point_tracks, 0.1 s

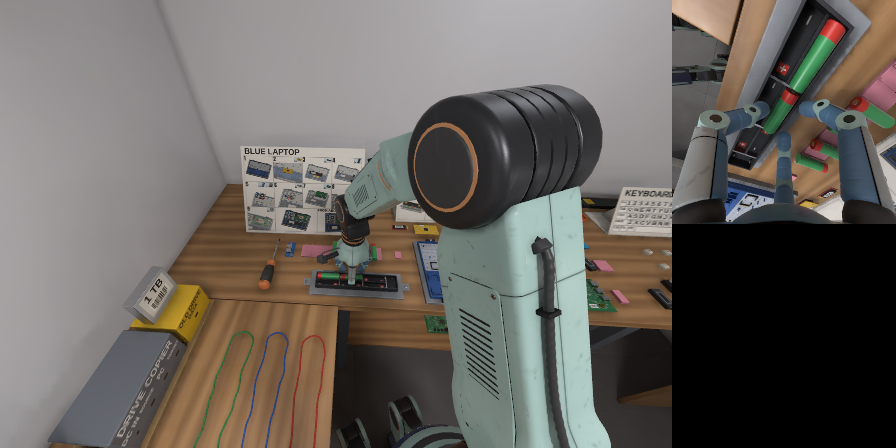R 46 144 711, 2 72 70, 7 -70 71, 40, tips 0 -28 146, 25 14 147, -24 14 147. Base. Camera 637, 0 -72 -70
0: (351.9, 245.0, 0.627)
1: (350.3, 280.2, 0.689)
2: (350.8, 263.0, 0.732)
3: (0.000, -0.028, 0.146)
4: (0.025, 0.014, 0.147)
5: (-0.024, 0.014, 0.147)
base: (0.000, 0.000, 0.000)

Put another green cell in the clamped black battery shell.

0: (351.1, 242.1, 0.623)
1: (350.6, 277.7, 0.686)
2: (349.8, 260.6, 0.729)
3: (0.000, -0.027, 0.146)
4: (0.024, 0.014, 0.147)
